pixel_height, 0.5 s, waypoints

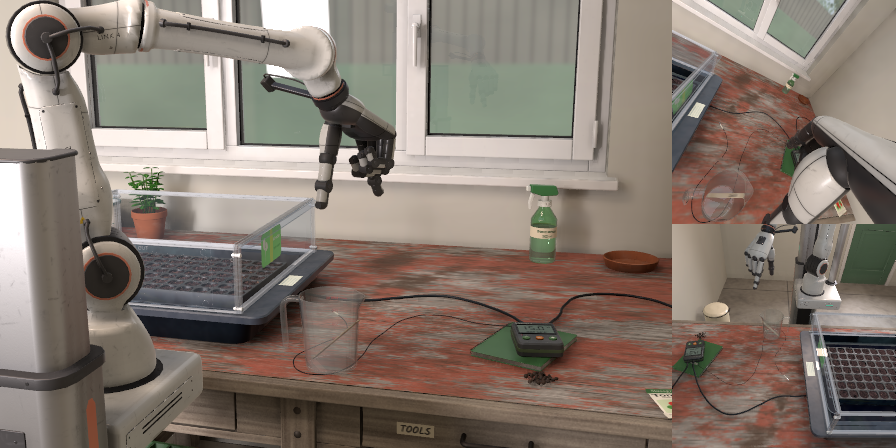R 27 277 1489, 0 100 0, 66 0 75, 99, tips 21 -16 175, 22 146 177, 9 62 106, -14 57 94, -31 56 84. Camera 628, 0 22 98, 100 1 0

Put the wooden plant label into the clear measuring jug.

R358187362500500500499t500500500i500502500m500500500r500500500l501500499
